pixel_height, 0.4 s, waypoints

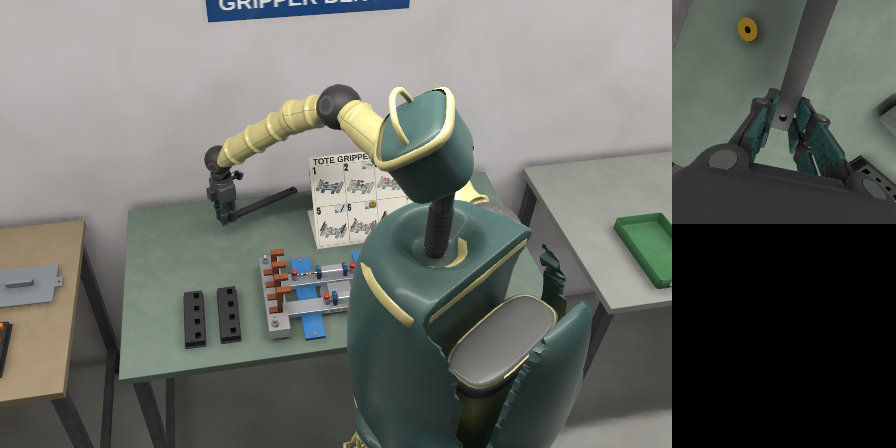R -333 1475 1614, 0 100 2, 56 2 -83, 24. Base. Camera 1568, 1 68 73, 100 -2 0

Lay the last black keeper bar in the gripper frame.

R214240107500455498490 B500500500
